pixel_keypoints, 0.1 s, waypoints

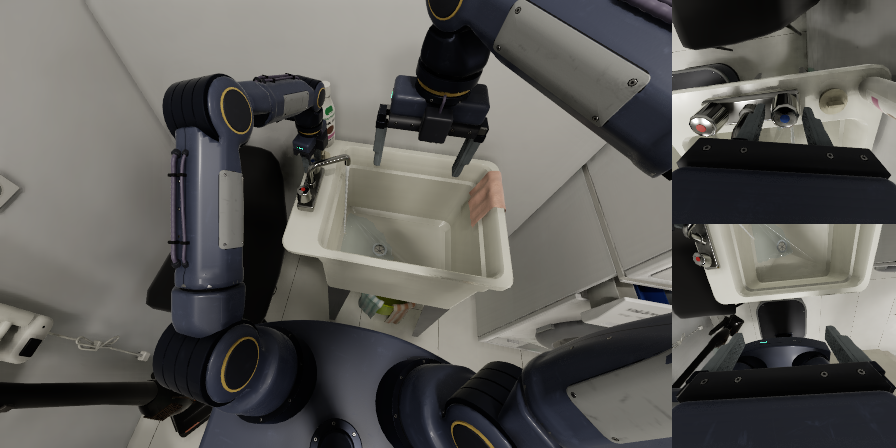R 126 -96 444, 0 53 85, 98 17 -10, 110. L -68 -180 845, 0 52 85, 41 -78 48, 50. Camera 1529, 0 -53 -85

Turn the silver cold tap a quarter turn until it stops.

R604299500 L473358499481396499471420499
